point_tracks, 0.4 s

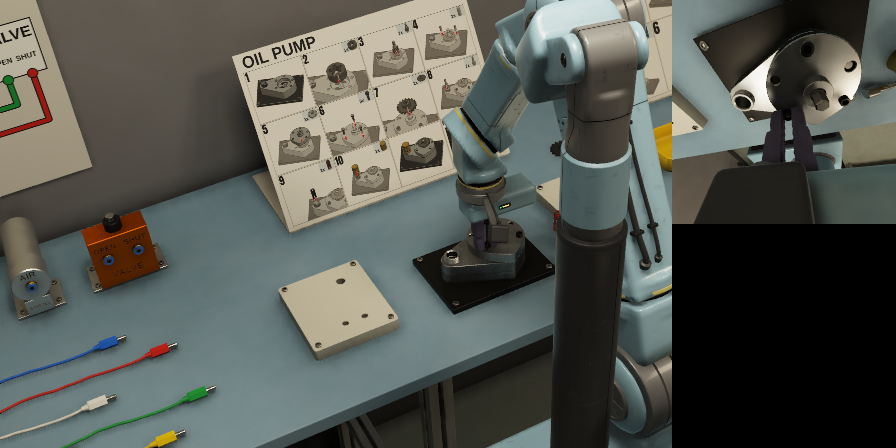R 214 24 1388, 12 78 61, 93 -30 20, 8. Camera 972, -12 -78 -61
0: (479.5, 173.0, 1.314)
1: (473.0, 242.7, 1.385)
2: (490.4, 236.8, 1.391)

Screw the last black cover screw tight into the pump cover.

0: (479.4, 171.4, 1.317)
1: (475.3, 236.5, 1.396)
2: (488.1, 239.7, 1.386)
